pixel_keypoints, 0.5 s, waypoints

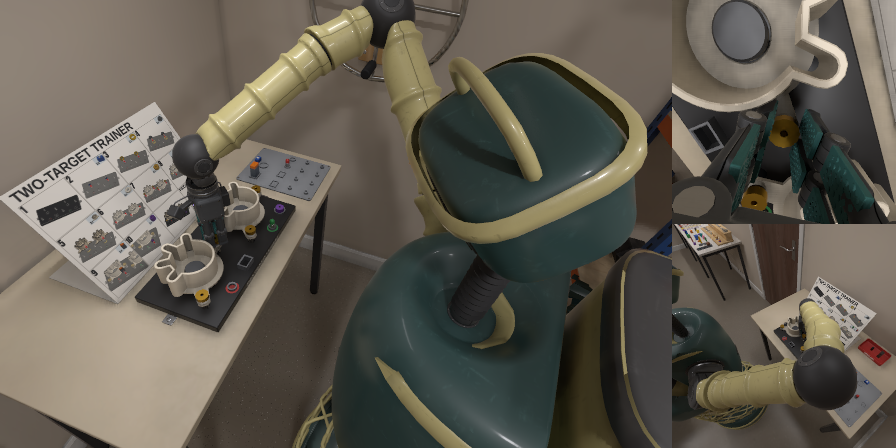R -299 28 866, -9 70 71, -52 -64 57, 24. Base. Camera 737, 9 -70 -70

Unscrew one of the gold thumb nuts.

R369459498381517509374512487 B500500500
